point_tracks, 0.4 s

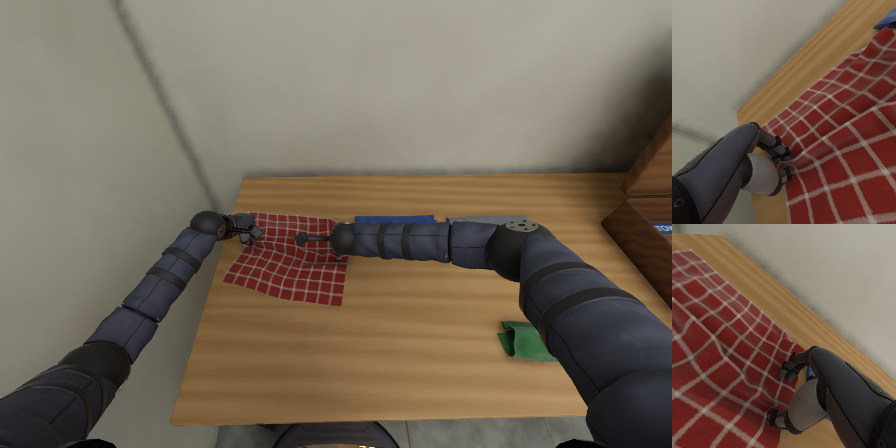R 10 77 806, 0 64 77, 3 -77 64, 47, tips 15 15 125, 23 77 125, 6 78 125, -10 41 63, -21 40 58. L -256 52 828, 0 64 77, -14 76 -63, 0, tips 15 -41 123, 23 -54 124, 6 -55 124, -10 -43 56, -22 -42 51. Base. Head 0 50. Camera 681, 0 -64 -77
0: (338.8, 223.0, 0.714)
1: (338.0, 259.0, 0.784)
2: (338.5, 240.1, 0.827)
3: (0.015, 0.015, 0.125)
4: (0.023, 0.077, 0.125)
5: (0.006, 0.078, 0.125)
6: (-0.010, 0.041, 0.063)
7: (-0.021, 0.040, 0.058)
10: (239.5, 213.9, 0.736)
11: (249.1, 242.9, 0.822)
12: (251.3, 237.6, 0.834)
13: (0.015, -0.041, 0.123)
14: (0.023, -0.054, 0.124)
15: (0.006, -0.055, 0.124)
16: (-0.010, -0.043, 0.056)
17: (-0.022, -0.042, 0.051)
base: (0.000, 0.000, 0.000)
head: (0.000, 0.872)

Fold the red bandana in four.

0: (339.0, 224.0, 0.717)
1: (338.4, 259.4, 0.788)
2: (338.8, 240.9, 0.830)
3: (0.015, 0.017, 0.125)
4: (0.023, 0.076, 0.125)
6: (-0.010, 0.041, 0.064)
7: (-0.021, 0.039, 0.058)
10: (238.9, 210.4, 0.724)
11: (248.4, 240.3, 0.810)
12: (250.7, 235.0, 0.823)
13: (0.016, -0.049, 0.120)
14: (0.022, -0.050, 0.123)
15: (0.006, -0.052, 0.122)
17: (-0.021, -0.041, 0.052)
head: (0.000, 0.875)
